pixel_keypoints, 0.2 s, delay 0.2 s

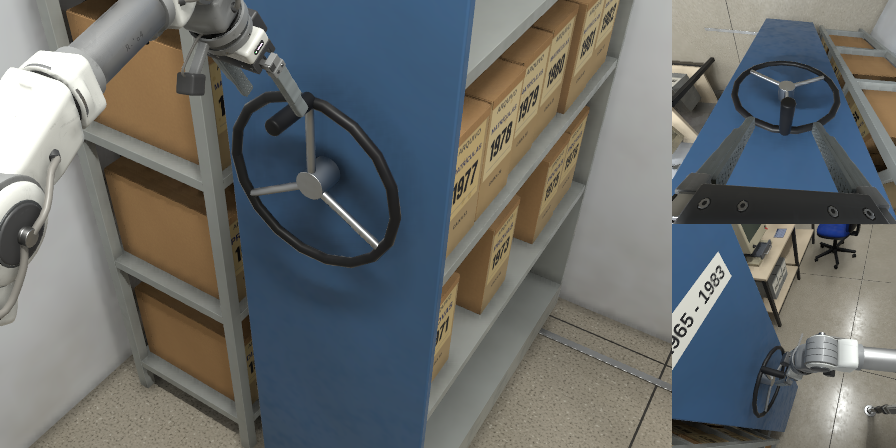R -84 -167 1009, 29 39 88, -82 -37 43, 80. Camera 1280, -1 -76 -65

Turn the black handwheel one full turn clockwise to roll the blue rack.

R415273562468356563428333549
